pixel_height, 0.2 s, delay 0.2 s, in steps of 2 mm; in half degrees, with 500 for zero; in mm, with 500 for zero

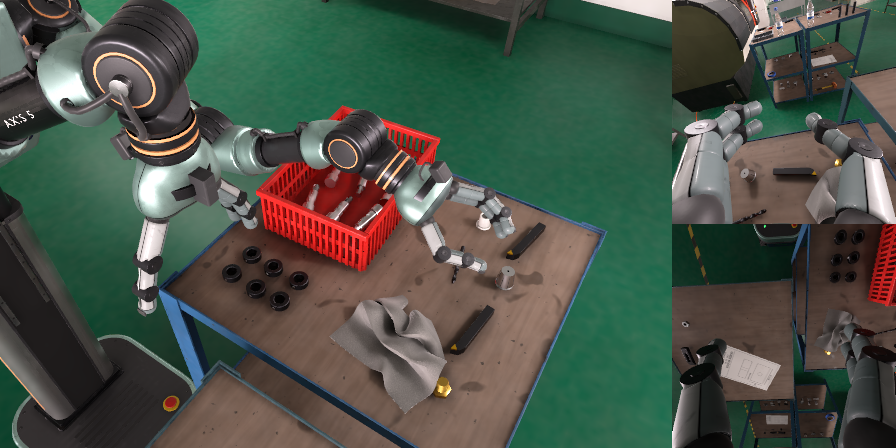R -151 452 388, 0 100 0, 55 0 83, 126, tips 0 -75 146, 12 74 147, -12 74 147. L 209 568 504, 78 38 -49, -60 27 -75, 48, tips 0 33 146, 12 -32 147, -12 -32 147. Camera 1788, 0 72 69, 100 0 0

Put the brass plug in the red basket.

R197253668 L466279600498494531501t500500500i500500500m500500500
